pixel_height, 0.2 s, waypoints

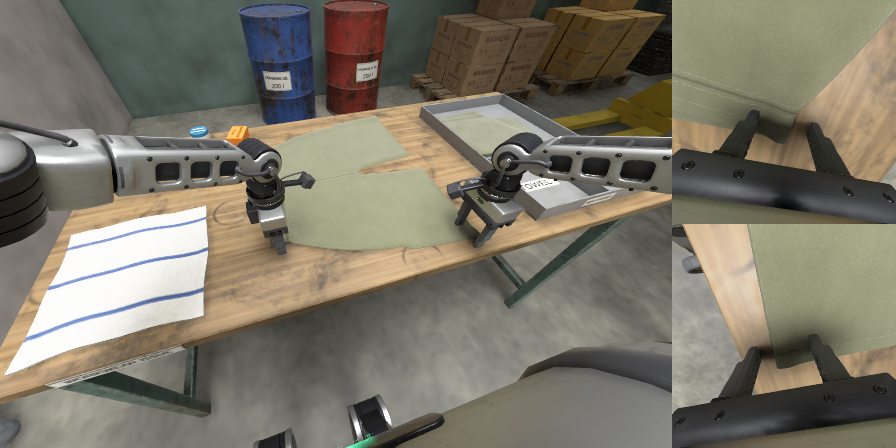R 313 457 378, 0 100 0, -30 0 96, 60. L -131 456 359, 0 100 0, 30 0 -96, 60. Base. Head -17 49. Camera 471, 0 75 66, 100 0 0

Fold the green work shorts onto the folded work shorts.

R468231013499500500487 L278237013500500500487
